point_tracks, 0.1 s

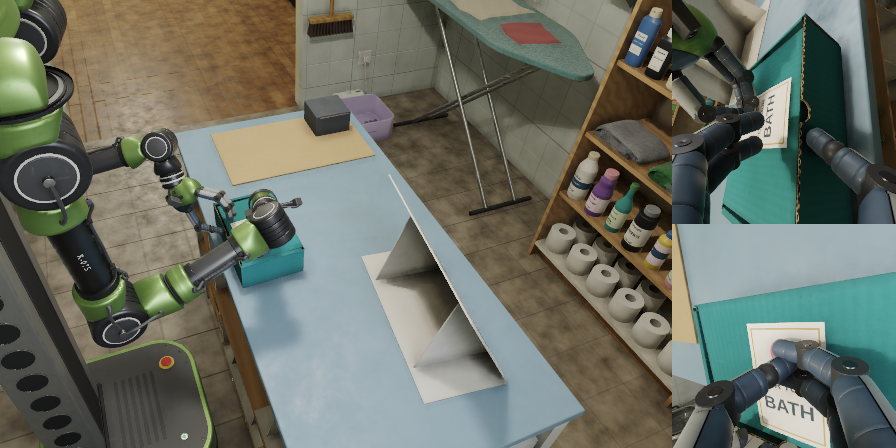R -169 -1 1348, -7 27 96, 34 91 -23, 0, tips 0 2 141, 12 -1 144, -12 -4 142. L -276 -7 1341, 81 58 9, -57 74 37, 35, tips 0 28 146, 12 -25 147, -12 -25 146. Base. Camera 1025, 6 -72 -69
0: (264.0, 207.9, 1.233)
1: (265.3, 218.7, 1.350)
2: (267.8, 226.1, 1.345)
3: (0.000, 0.002, 0.141)
4: (0.012, -0.001, 0.144)
5: (-0.012, -0.004, 0.142)
10: (181.8, 191.8, 1.329)
11: (217.3, 228.5, 1.351)
12: (228.3, 211.9, 1.330)
13: (0.000, 0.028, 0.146)
14: (0.012, -0.025, 0.147)
15: (-0.012, -0.025, 0.146)
base: (0.000, 0.000, 0.000)

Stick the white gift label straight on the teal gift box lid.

0: (264.4, 209.5, 1.236)
1: (265.4, 220.7, 1.353)
2: (267.9, 228.1, 1.349)
3: (0.000, 0.023, 0.127)
4: (0.012, -0.018, 0.133)
5: (-0.012, -0.018, 0.134)
10: (176.2, 188.9, 1.322)
11: (212.6, 225.1, 1.344)
12: (223.0, 208.7, 1.323)
13: (0.000, 0.026, 0.146)
14: (0.012, -0.024, 0.147)
15: (-0.012, -0.024, 0.146)
